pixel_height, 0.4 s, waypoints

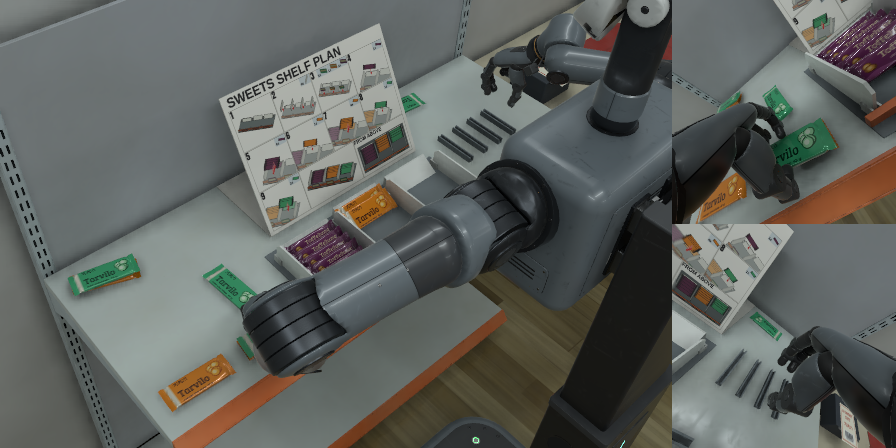R 395 1040 1382, 0 100 0, -66 0 75, 42, tips 17 17 124, 26 76 125, 6 76 125, -13 40 67. L -78 1178 831, 0 100 0, 67 0 -74, 23, tips 17 -19 107, 26 -74 109, 6 -44 68, -13 -41 61. Base. Camera 1194, 2 73 69, 100 -3 0

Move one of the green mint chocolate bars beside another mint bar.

R500093154500500500501t500500500i501500500m500500500r500500499 L260310049500515500485t501492499i499508498m500500496r500499497 B500500500
